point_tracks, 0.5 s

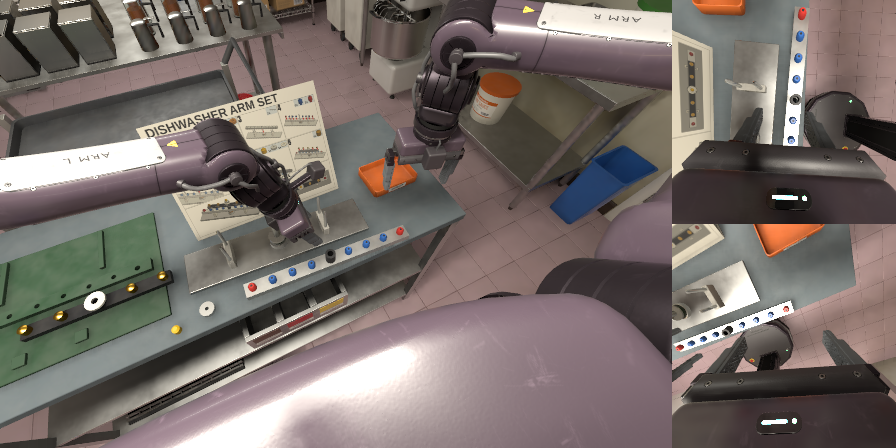R 163 -91 594, 0 54 84, 99 -12 7, 110. L -55 9 630, 35 37 86, 39 78 -49, 60. Base. Camera 1478, 0 -53 -85
0: (430.5, 132.2, 0.493)
1: (383.5, 182.3, 0.590)
2: (444.8, 175.6, 0.599)
10: (282.0, 203.5, 0.526)
11: (316.2, 241.9, 0.610)
12: (303.6, 212.9, 0.649)
base: (0.000, 0.000, 0.000)

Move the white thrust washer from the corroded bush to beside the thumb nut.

0: (430.1, 132.1, 0.493)
1: (383.1, 182.2, 0.590)
2: (444.5, 175.5, 0.599)
10: (234.8, 181.3, 0.526)
11: (275.5, 222.9, 0.610)
12: (265.5, 195.1, 0.649)
